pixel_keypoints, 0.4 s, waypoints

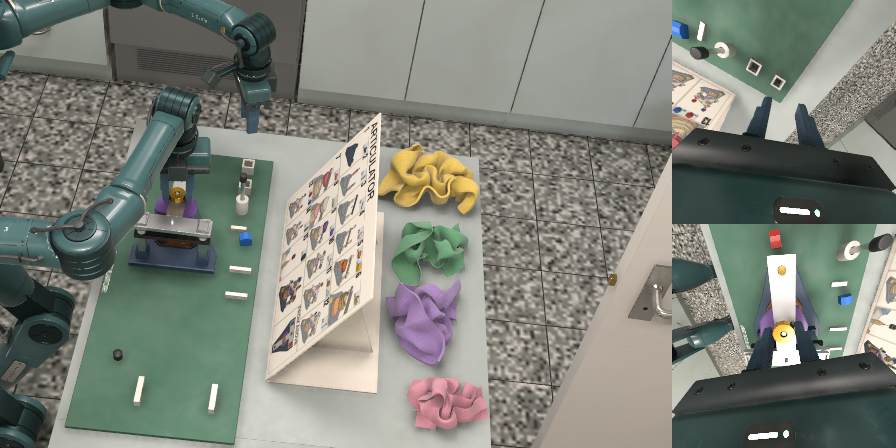R -284 -56 1894, -12 65 75, 99 0 15, 29. L -167 -201 2037, -10 66 75, -28 -74 61, 34. Base. Camera 1543, 10 -66 -75

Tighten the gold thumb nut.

R341383500332444505351460495 L416272500410329500416357500 B500500500
